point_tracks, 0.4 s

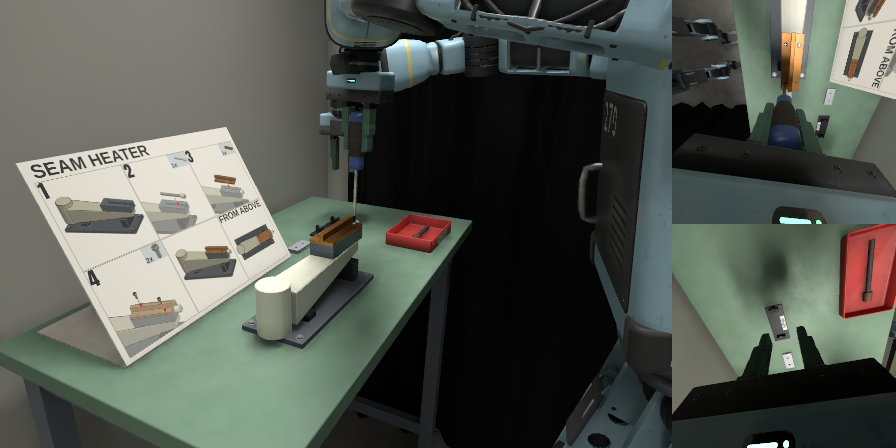R 20 -140 1099, -1 95 32, 88 16 -44, 36. L 39 -142 809, -2 94 33, -78 -22 58, 29. Base. Camera 1239, 1 -94 -33
0: (344.0, 113.7, 1.060)
1: (333.0, 163.6, 1.111)
2: (353.7, 166.0, 1.087)
10: (359.2, 71.1, 0.769)
11: (345.8, 141.0, 0.823)
12: (368.2, 144.2, 0.795)
base: (0.000, 0.000, 0.000)

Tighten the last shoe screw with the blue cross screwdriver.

0: (343.8, 113.8, 1.061)
1: (332.9, 163.7, 1.112)
2: (353.5, 166.1, 1.087)
10: (360.0, 73.6, 0.768)
11: (356.5, 144.1, 0.817)
12: (359.0, 146.1, 0.799)
